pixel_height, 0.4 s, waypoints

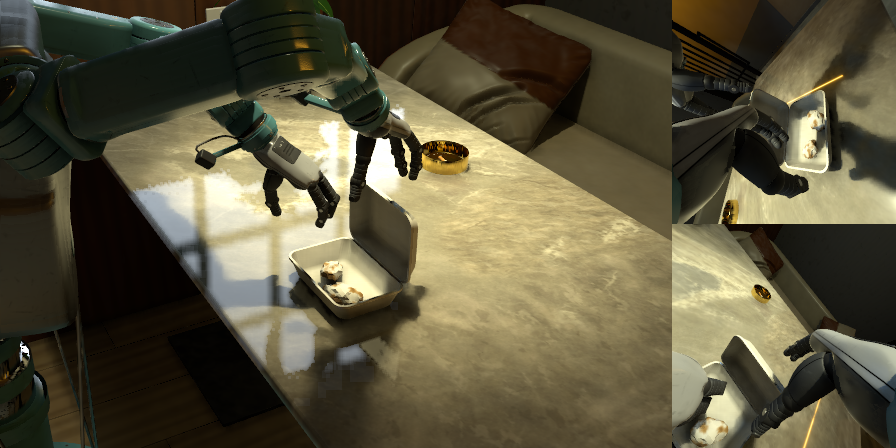R 88 574 1111, 0 100 0, 70 0 71, 96, tips 15 -12 123, 21 104 125, 4 107 125. L -34 648 1136, 9 97 24, -94 1 33, 59, tips 15 -7 124, 21 -81 125, 4 -80 125. Camera 766, 2 50 86, 100 -3 0

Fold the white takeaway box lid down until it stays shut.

R381184186t500500500i500502500m500500500 L246195136500500501495t500494500i500500500m500499500
